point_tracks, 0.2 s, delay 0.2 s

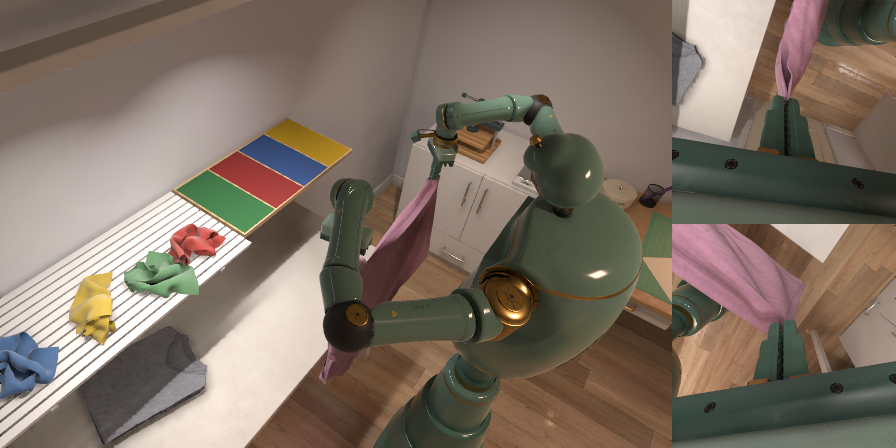R 305 -154 1478, -8 70 71, -16 -71 69, 2. L 17 91 1144, -8 71 70, 90 36 -26, 2. Base. Camera 2302, 8 -71 -70
0: (442.3, 141.8, 1.393)
1: (434.3, 175.9, 1.470)
2: (432.1, 171.3, 1.486)
10: (346.8, 225.6, 1.060)
11: (346.2, 262.4, 1.142)
12: (337.8, 258.9, 1.147)
base: (0.000, 0.000, 0.000)

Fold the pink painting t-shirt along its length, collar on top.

0: (439.2, 153.3, 1.422)
1: (431.5, 186.1, 1.500)
2: (429.4, 181.6, 1.515)
10: (345.1, 238.4, 1.089)
11: (344.6, 273.3, 1.171)
12: (336.6, 269.9, 1.176)
